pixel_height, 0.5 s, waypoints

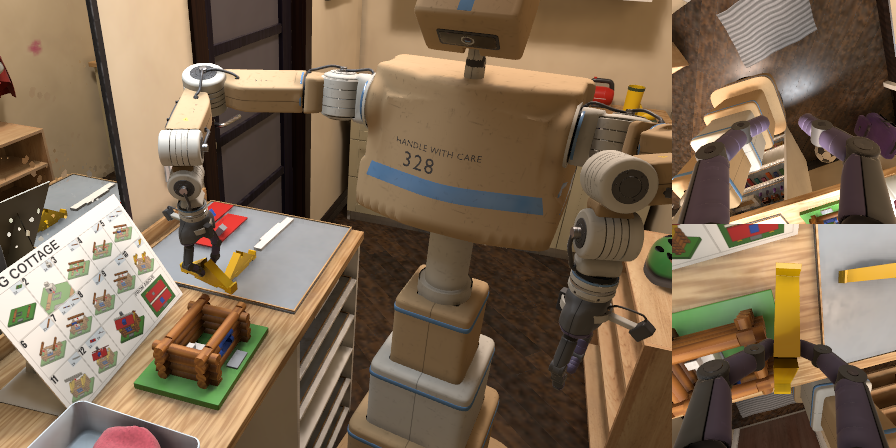R -272 682 1041, 5 99 16, 52 -16 84, 15, tips 0 -14 145, 0 17 146. L 359 574 616, 0 100 0, -68 0 -73, 29, tips 0 23 146, 0 -22 147. Base. Camera 841, 1 48 88, 100 -3 0

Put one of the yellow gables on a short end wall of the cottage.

R214287147502471493485t500531482i500454468 L566372267500500500501t500500500i500500500 B500500500
